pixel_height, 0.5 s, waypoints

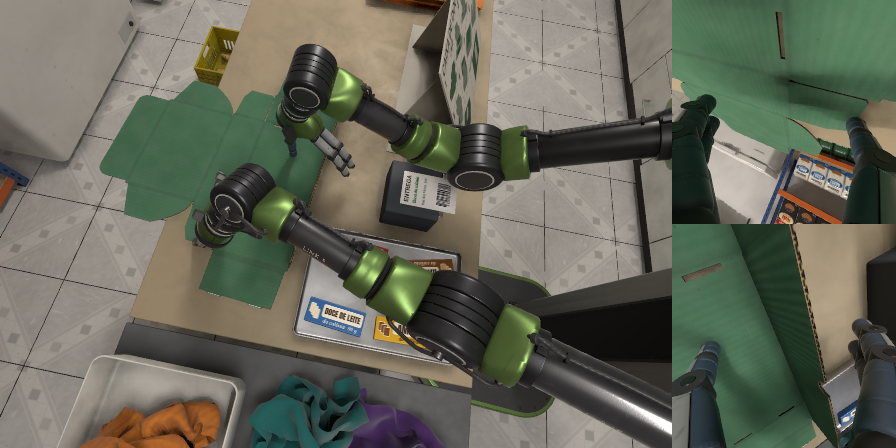R -1 682 397, 32 93 -18, 81 -37 -45, 126, tips 0 -75 146, 12 74 147, -12 73 146. L -219 685 272, -36 78 51, -40 36 -84, 126, tips 0 74 146, 12 -74 146, -12 -74 147. Base. Camera 727, 5 94 34, 100 -5 0

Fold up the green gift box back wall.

R319162035497499494491t500506503i500500500m500500500 L204211068548501488489t500496502i500500500m500500500 B500501500
